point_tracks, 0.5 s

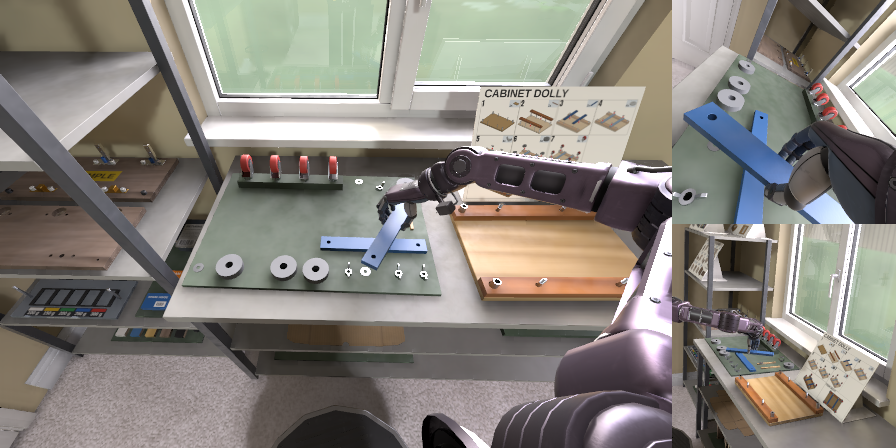R 130 -3 613, -5 72 69, -87 -36 32, 30, tips 13 17 104, 17 60 105, 3 60 105, -11 60 102, -23 55 92. Base. Head -15 49. Camera 556, 0 -66 -75
0: (404.4, 177.4, 0.530)
1: (403.1, 225.7, 0.605)
2: (382.1, 217.7, 0.621)
3: (0.013, 0.017, 0.104)
4: (0.017, 0.060, 0.105)
5: (0.003, 0.060, 0.105)
6: (-0.011, 0.060, 0.102)
7: (-0.023, 0.055, 0.092)
base: (0.000, 0.000, 0.000)
head: (-0.261, 0.854)

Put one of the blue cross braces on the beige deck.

0: (474.3, 174.9, 0.510)
1: (462.8, 221.9, 0.592)
2: (446.4, 221.2, 0.593)
3: (0.012, 0.042, 0.096)
4: (0.017, 0.045, 0.101)
5: (0.003, 0.050, 0.102)
6: (-0.011, 0.057, 0.101)
head: (-0.259, 0.854)
